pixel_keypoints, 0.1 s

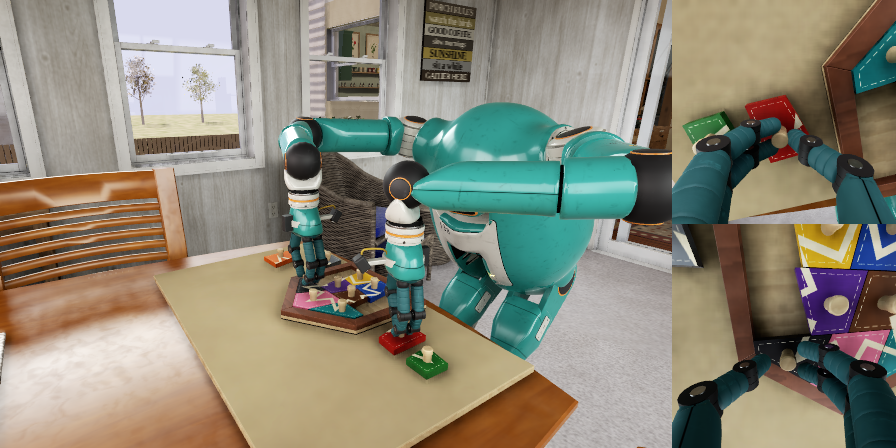R -63 104 851, 0 96 30, 55 25 -80, 25, tips 0 -21 145, 12 21 147, -12 20 147. L 107 165 684, 0 96 29, -23 -28 93, 6, tips 0 11 146, 12 -11 147, -12 -12 146. Base. Camera 403, 0 -96 -29

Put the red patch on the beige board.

R468490500465568497473577503t500501500i500498500m500498500 L566548501561643497564652505t500496499i500503499m500503499 B500500500
